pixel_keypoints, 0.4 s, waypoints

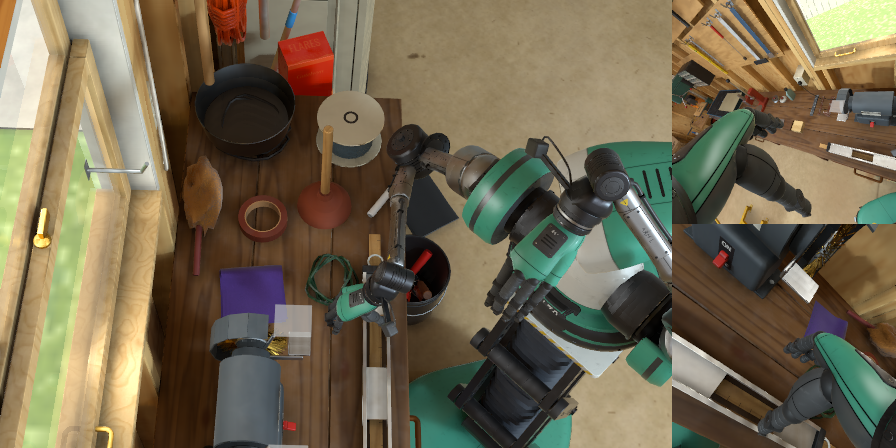R 53 223 2097, 19 47 86, -98 12 16, 96, tips 15 -8 124, 21 103 125, 4 105 125, -12 104 122, -28 103 103. L 273 82 1427, -4 49 87, 72 -59 37, 96, tips 15 12 123, 21 -106 124, 4 -106 125, -13 -107 122, -28 -104 102. Camera 2050, 4 -49 -87

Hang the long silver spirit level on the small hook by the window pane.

R537677498562710501513711494t500503500i500496501m500494500r500494500l500496502 L698523500705545500655616500
